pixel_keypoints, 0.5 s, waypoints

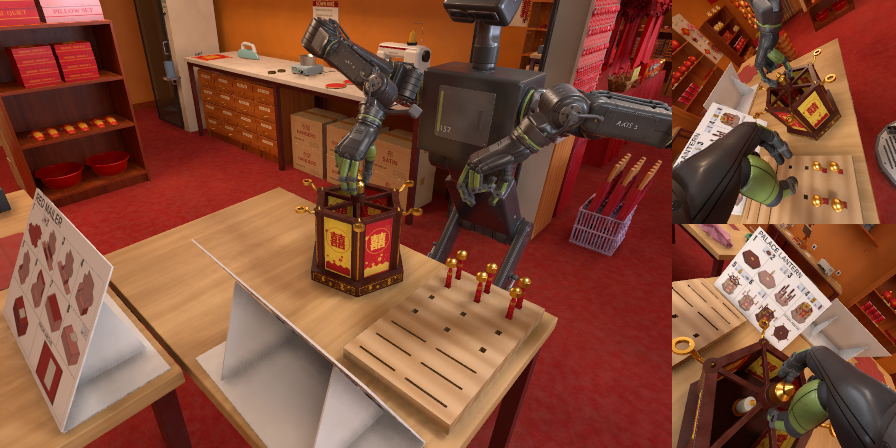R 54 -93 996, 0 86 51, -59 41 -70, 44, tips 15 17 124, 23 77 125, 6 76 125, -10 40 66, -22 38 59. L 299 -53 865, 1 87 49, 97 11 -21, 24, tips 15 -27 124, 24 -67 125, 6 -66 126, -10 -40 66, -22 -39 60. Base. Camera 626, 0 -87 -50

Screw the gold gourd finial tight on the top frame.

R522367500517431507525450491t500500500i500500500m500501500r500500500l500500500 L654376500656462499631459501t500500499i500500500r500500499l500500500 B500500500
